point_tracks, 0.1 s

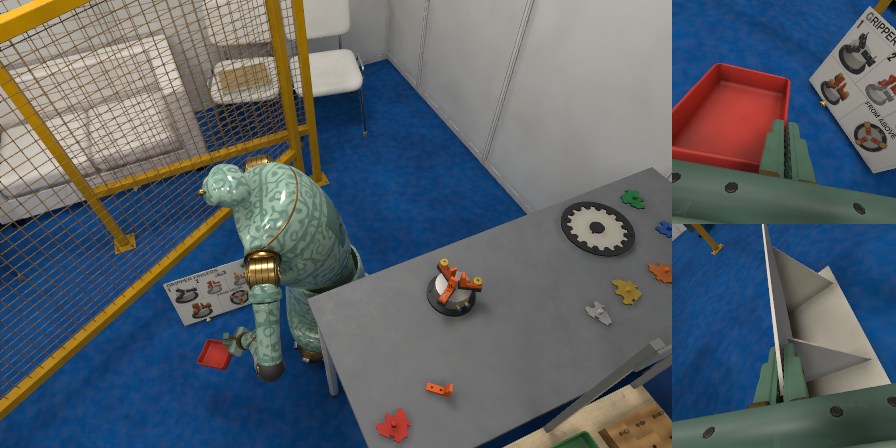R -462 199 2185, -70 69 19, -32 -54 78, 3. L -463 500 1866, -70 21 68, 29 -79 55, 3. Base. Camera 2093, -5 -62 -79
0: (257.8, 246.6, 2.162)
1: (242.1, 264.5, 2.176)
2: (241.4, 261.7, 2.194)
10: (241.3, 340.3, 1.784)
11: (226.7, 338.6, 1.872)
12: (224.3, 343.8, 1.859)
base: (0.000, 0.000, 0.000)

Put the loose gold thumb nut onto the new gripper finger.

0: (257.3, 248.3, 2.155)
1: (242.0, 266.8, 2.167)
2: (241.1, 264.4, 2.182)
10: (240.6, 343.2, 1.763)
11: (225.6, 342.4, 1.850)
12: (223.6, 347.0, 1.839)
